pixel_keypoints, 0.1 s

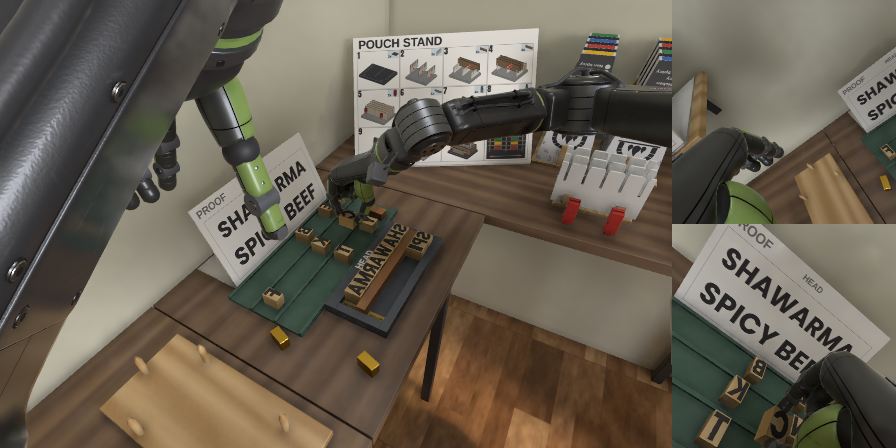R 24 -19 703, -1 74 67, -85 -36 38, 13, tips 15 28 124, 15 68 125, 6 44 64, -10 41 57, -22 41 52. L -92 -18 283, 7 77 64, 85 29 -44, 96, tips 15 12 123, 21 -106 124, 4 -106 125, -13 -107 122, -28 -104 102. Base. Camera 514, -7 -77 -64

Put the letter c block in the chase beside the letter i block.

R543413459542502466532496460t501516495i502483495m500501499r499501499l500501499 L313195501 B500500500
